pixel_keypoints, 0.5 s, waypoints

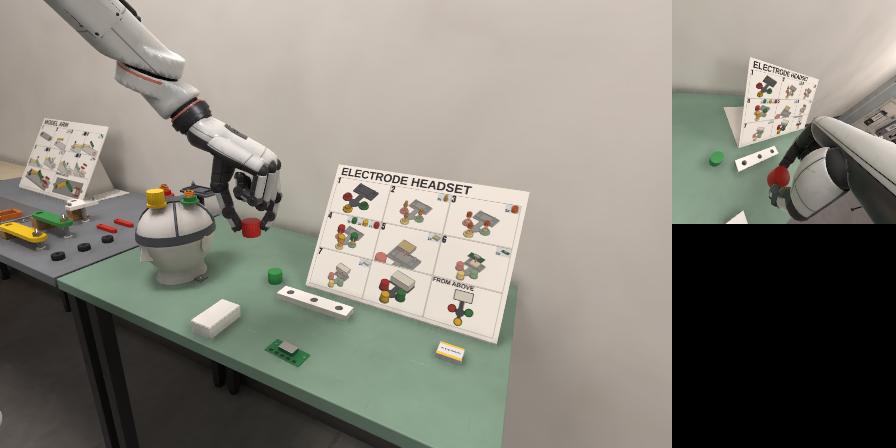R -158 -5 687, -3 93 36, 99 -2 14, 14, tips 22 41 176, 22 91 178, 9 63 89, -14 60 80, -31 59 72. Base. Camera 1210, 4 -93 -36

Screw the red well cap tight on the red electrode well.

R350339629350427623361427621t501515496i502486496m500500501r500500500l501500500 B500500500
